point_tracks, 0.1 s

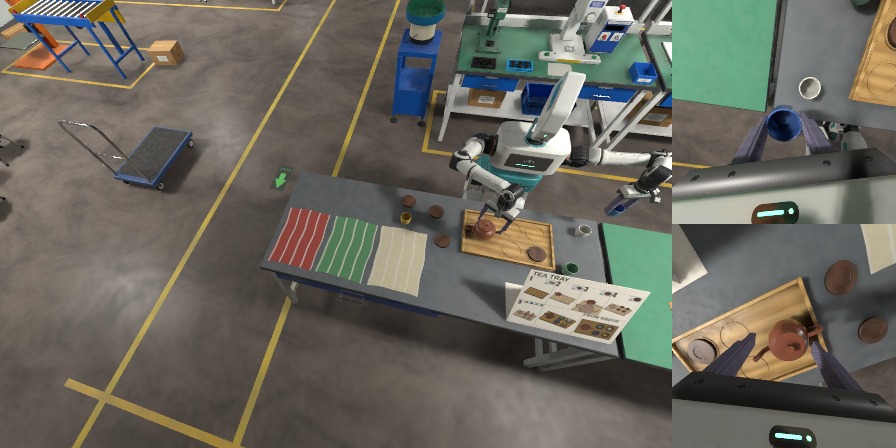R 761 2 1478, 8 51 85, -66 -61 43, 104. L 1341 -70 1444, 8 51 85, -100 6 6, 56. Base. Camera 2284, -8 -51 -85
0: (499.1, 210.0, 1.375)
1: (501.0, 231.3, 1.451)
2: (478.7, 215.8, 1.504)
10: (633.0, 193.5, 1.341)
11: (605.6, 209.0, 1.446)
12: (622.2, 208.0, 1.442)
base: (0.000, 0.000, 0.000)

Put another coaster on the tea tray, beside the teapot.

0: (492.7, 211.0, 1.379)
1: (494.7, 232.4, 1.454)
2: (473.2, 216.5, 1.508)
10: (633.0, 193.5, 1.341)
11: (607.4, 208.8, 1.445)
12: (620.4, 208.0, 1.442)
